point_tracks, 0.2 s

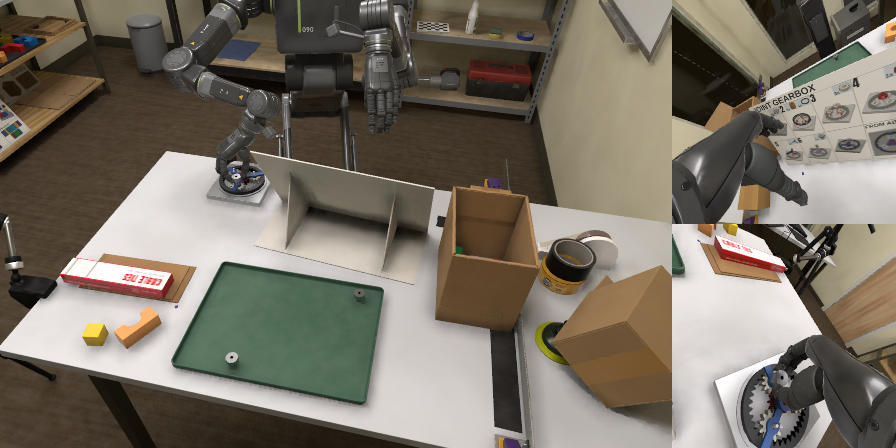R -282 -135 1335, -2 74 67, -91 26 -31, 17, tips 15 30 124, 24 62 125, 6 62 125, -10 43 56, -22 42 51. L 84 -257 1124, -2 74 68, -9 -67 73, 96, tips 15 12 123, 21 -106 124, 4 -106 125, -13 -107 122, -28 -104 102. Base. Camera 871, 2 -74 -67
0: (229.4, 138.7, 1.255)
1: (241.4, 173.8, 1.341)
2: (228.6, 176.8, 1.329)
3: (0.015, 0.030, 0.124)
4: (0.024, 0.062, 0.125)
5: (0.006, 0.062, 0.125)
6: (-0.010, 0.043, 0.056)
7: (-0.022, 0.042, 0.051)
10: (374.1, 66.3, 1.043)
11: (366.8, 102.9, 1.166)
12: (373.9, 127.7, 1.081)
13: (0.015, 0.012, 0.123)
14: (0.021, -0.106, 0.124)
15: (0.004, -0.106, 0.125)
16: (-0.013, -0.107, 0.122)
17: (-0.028, -0.104, 0.102)
base: (0.000, 0.000, 0.000)

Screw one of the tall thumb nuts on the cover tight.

0: (229.4, 138.8, 1.255)
1: (241.0, 172.9, 1.344)
2: (229.1, 177.7, 1.327)
3: (0.015, 0.029, 0.124)
7: (-0.021, 0.042, 0.051)
10: (374.0, 66.4, 1.042)
11: (366.6, 102.9, 1.166)
12: (373.8, 127.7, 1.081)
